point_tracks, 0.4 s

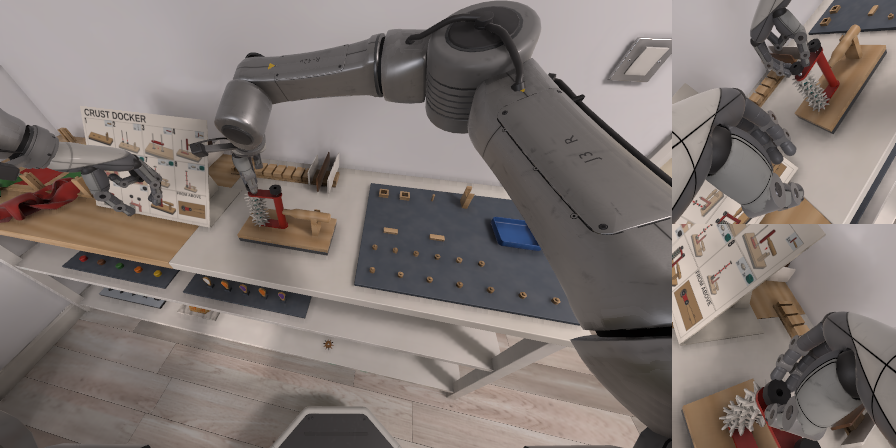R -213 -101 606, -1 69 72, -42 -65 63, 22, tips 15 31 134, 26 70 135, 6 68 135, -11 46 60. L -403 -43 496, 0 70 72, -63 56 -54, 30, tips 15 -28 135, 26 -74 136, 7 -74 135, -11 -44 71. Base. Head 0 46. Camera 531, 0 -70 -72
0: (236.8, 137.7, 0.519)
1: (252.2, 187.5, 0.592)
2: (248.9, 178.4, 0.619)
3: (0.015, 0.031, 0.134)
4: (0.026, 0.070, 0.135)
5: (0.006, 0.068, 0.135)
6: (-0.011, 0.046, 0.060)
10: (99.0, 149.2, 0.410)
11: (126.8, 208.7, 0.482)
12: (152.6, 196.3, 0.510)
13: (0.015, -0.028, 0.135)
14: (0.026, -0.074, 0.136)
15: (0.007, -0.074, 0.135)
16: (-0.011, -0.044, 0.071)
base: (0.000, 0.000, 0.000)
head: (0.002, 0.797)

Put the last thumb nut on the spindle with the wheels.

0: (235.7, 138.0, 0.519)
1: (248.7, 186.4, 0.596)
2: (251.0, 180.0, 0.615)
3: (0.015, 0.048, 0.129)
4: (0.024, 0.062, 0.133)
5: (0.006, 0.061, 0.133)
6: (-0.011, 0.046, 0.061)
10: (98.8, 149.2, 0.410)
11: (126.7, 208.8, 0.482)
12: (152.4, 196.4, 0.509)
head: (0.003, 0.797)
